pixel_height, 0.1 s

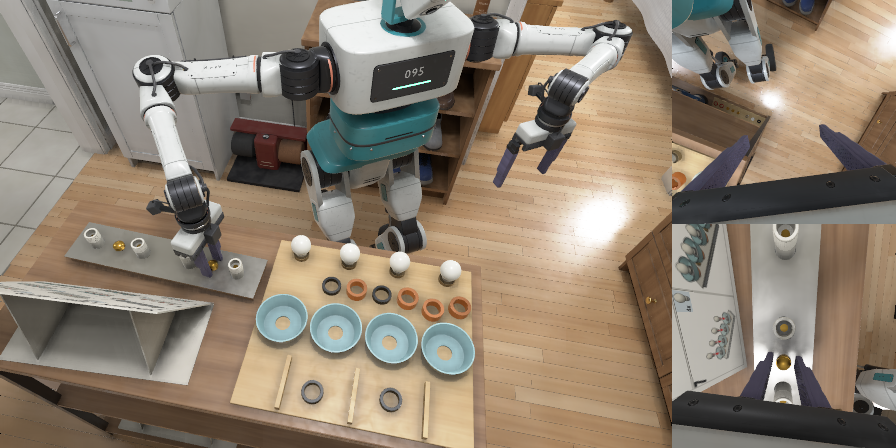R -273 887 547, 0 100 0, 34 0 94, 39. L 498 773 760, 0 100 0, 93 0 37, 128. Base. Camera 935, 3 79 61, 100 -3 0

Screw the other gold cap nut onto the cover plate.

R211263048501501501496 L520173162 B500500500
